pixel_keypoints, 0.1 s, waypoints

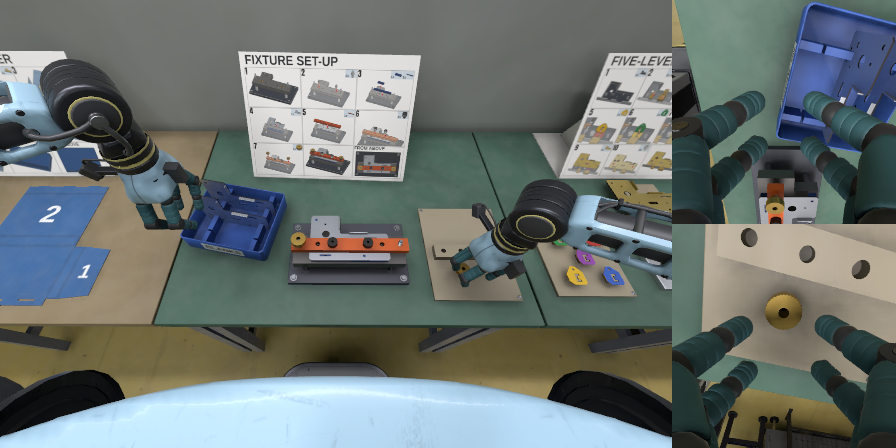R 288 98 567, 0 53 85, 97 -22 13, 41, tips 18 -28 131, 19 29 131, -19 28 131, -19 -28 131. L -271 -18 486, 0 52 85, 0 -85 52, 25, tips 19 20 131, 19 -20 131, -19 -20 131, -19 21 131. Base. Head 0 58. Camera 582, 0 -53 -85

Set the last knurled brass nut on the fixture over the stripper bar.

R661536532621578527644568526t500500500i500500500m500500500r500500500 L308413501352466504345501498i500499500m500500500r500500500 B500500500 E501500
